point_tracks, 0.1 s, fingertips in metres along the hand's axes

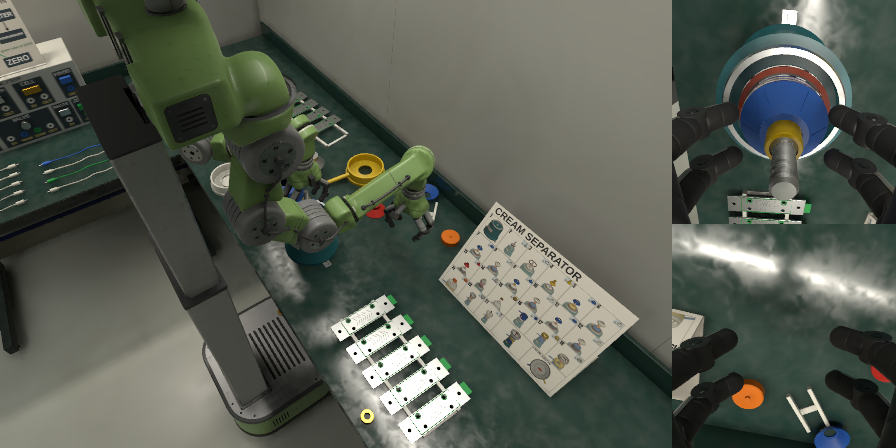R 206 12 1254, 2 64 77, -75 -49 43, 64, tips 19 -40 141, 18 40 141, -18 39 141, -18 -40 141. L -86 -65 1272, 2 64 77, 81 -47 36, 61, tips 19 38 140, 18 -39 141, -18 -39 141, -18 39 140. Base. Camera 1919, -2 -64 -77
0: (410.8, 198.8, 1.162)
1: (418.2, 234.4, 1.236)
2: (394.4, 220.0, 1.272)
3 thumb: (0.019, -0.040, 0.141)
4 index: (0.018, 0.040, 0.141)
5 middle: (-0.018, 0.039, 0.141)
6 ring: (-0.018, -0.040, 0.141)
10: (302.5, 171.1, 1.180)
11: (317.1, 194.8, 1.287)
12: (294.1, 207.2, 1.257)
13 thumb: (0.019, 0.038, 0.140)
14 index: (0.018, -0.039, 0.141)
15 middle: (-0.018, -0.039, 0.141)
16 ring: (-0.018, 0.039, 0.140)
base: (0.000, 0.000, 0.000)

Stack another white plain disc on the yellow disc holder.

0: (410.9, 198.8, 1.162)
1: (418.3, 234.4, 1.236)
2: (394.5, 220.1, 1.272)
10: (301.8, 164.5, 1.162)
11: (316.0, 189.5, 1.268)
12: (294.1, 201.2, 1.240)
13 thumb: (0.019, 0.037, 0.138)
14 index: (0.018, -0.037, 0.138)
15 middle: (-0.018, -0.037, 0.138)
16 ring: (-0.018, 0.037, 0.137)
